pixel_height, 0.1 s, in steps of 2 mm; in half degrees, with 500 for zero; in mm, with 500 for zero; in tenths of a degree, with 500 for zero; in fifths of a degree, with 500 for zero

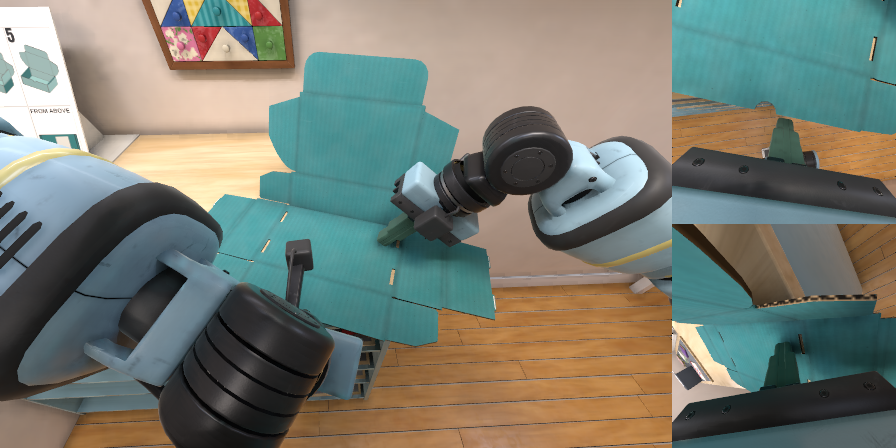R 81 315 278, -53 83 17, 80 56 -24, 0. L -22 353 127, 11 92 39, 96 0 -28, 0. Base. Head -3 46. Camera 1181, 0 72 70, 100 0 0

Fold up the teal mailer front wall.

R385239428499500499500 L320336411510500497500 B500500500
